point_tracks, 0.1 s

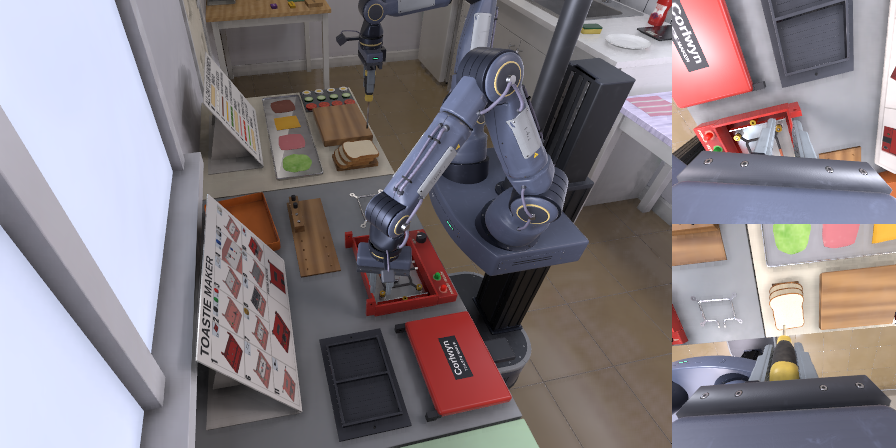R 101 -429 1298, 1 73 69, -20 -67 71, 29. L 102 144 952, 1 73 69, -99 -8 9, 24. Base. Camera 1691, -1 -73 -69
0: (369.5, 45.4, 1.215)
1: (369.6, 88.3, 1.280)
2: (365.5, 81.3, 1.315)
10: (383.7, 250.5, 0.869)
11: (370.3, 285.5, 0.954)
12: (389.6, 287.3, 0.950)
base: (0.000, 0.000, 0.000)

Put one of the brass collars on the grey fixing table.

0: (369.5, 45.3, 1.215)
1: (368.4, 86.1, 1.290)
2: (366.7, 83.3, 1.305)
10: (385.8, 243.9, 0.883)
11: (372.5, 280.0, 0.966)
12: (391.4, 279.6, 0.966)
